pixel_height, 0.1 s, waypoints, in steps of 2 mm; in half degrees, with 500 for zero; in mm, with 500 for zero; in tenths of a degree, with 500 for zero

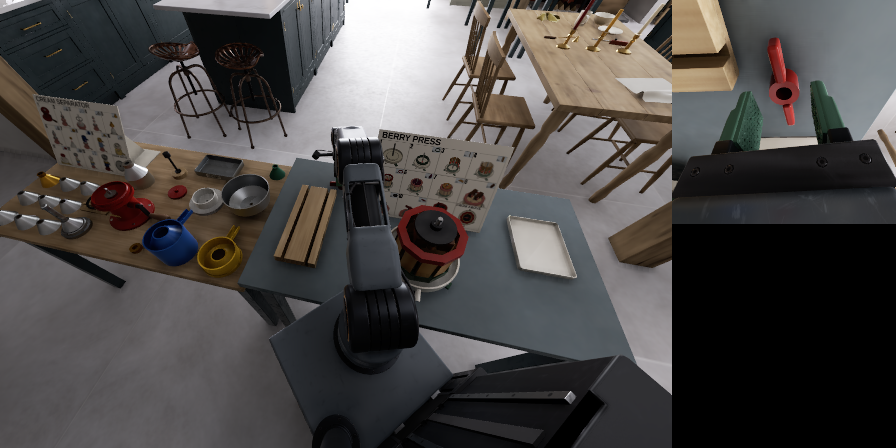R 22 710 719, 0 100 0, 7 0 100, 50. Base. Camera 1522, 0 82 57, 100 0 0

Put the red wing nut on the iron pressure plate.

R341179401500499500500 B500500500
